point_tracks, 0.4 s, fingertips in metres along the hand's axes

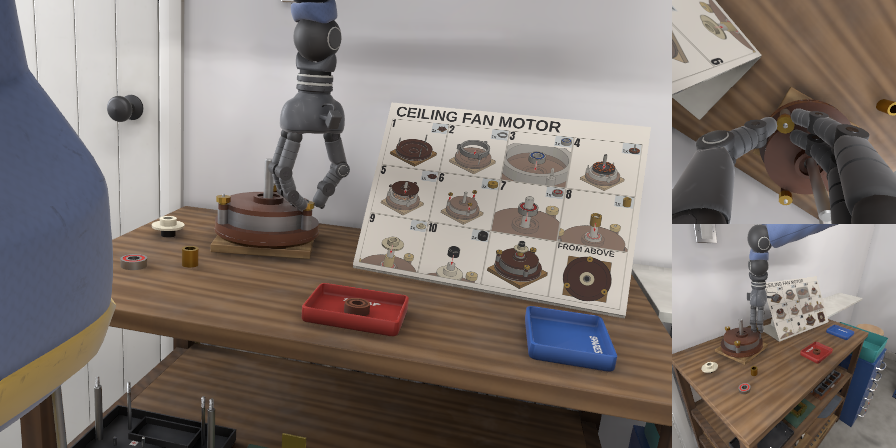R -47 -48 1105, -7 96 27, -91 5 -42, 18, tips 0 -21 177, 15 19 178, -15 19 178. Base. Camera 350, 7 -96 -26
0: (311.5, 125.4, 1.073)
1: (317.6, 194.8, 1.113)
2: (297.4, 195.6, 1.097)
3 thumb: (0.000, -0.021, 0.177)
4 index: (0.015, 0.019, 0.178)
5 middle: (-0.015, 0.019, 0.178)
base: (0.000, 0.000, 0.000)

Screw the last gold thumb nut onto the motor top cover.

0: (311.0, 125.6, 1.073)
1: (315.5, 194.7, 1.114)
2: (298.4, 196.2, 1.094)
3 thumb: (0.000, -0.021, 0.176)
4 index: (0.015, 0.018, 0.178)
5 middle: (-0.015, 0.013, 0.178)
